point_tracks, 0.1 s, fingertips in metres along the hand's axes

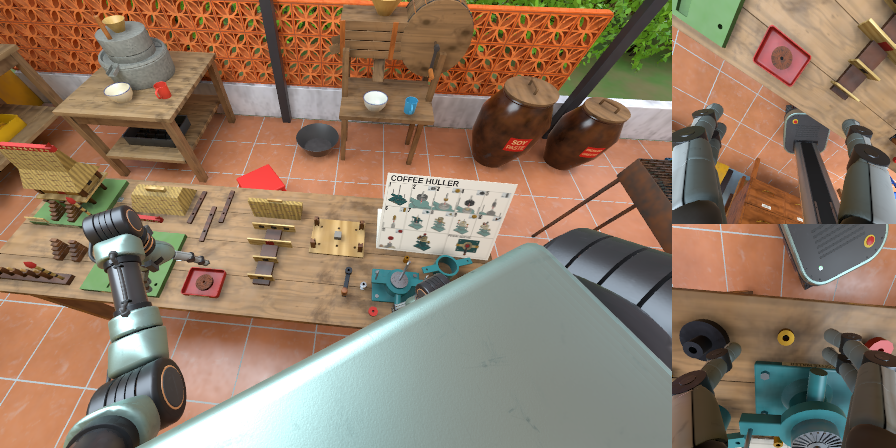R 249 294 860, 0 54 84, -100 3 -2, 92, tips 0 -57 146, 12 52 147, -12 51 147. L -429 132 709, 0 54 84, 90 -37 24, 126, tips 0 75 145, 12 -74 147, -12 -74 147. Base. Head -26 57. Camera 1680, 0 -54 -84
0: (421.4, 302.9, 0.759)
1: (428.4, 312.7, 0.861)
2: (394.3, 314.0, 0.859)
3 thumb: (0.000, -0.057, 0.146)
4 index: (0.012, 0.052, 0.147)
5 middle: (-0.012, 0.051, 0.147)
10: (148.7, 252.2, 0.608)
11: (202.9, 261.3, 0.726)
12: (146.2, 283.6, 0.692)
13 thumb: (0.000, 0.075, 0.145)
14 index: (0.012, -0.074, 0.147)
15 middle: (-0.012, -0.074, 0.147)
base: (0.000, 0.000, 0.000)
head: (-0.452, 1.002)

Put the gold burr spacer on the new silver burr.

0: (421.4, 302.9, 0.759)
1: (425.9, 312.8, 0.861)
2: (396.8, 313.9, 0.859)
3 thumb: (0.000, -0.050, 0.146)
4 index: (0.012, 0.040, 0.141)
5 middle: (-0.012, 0.039, 0.141)
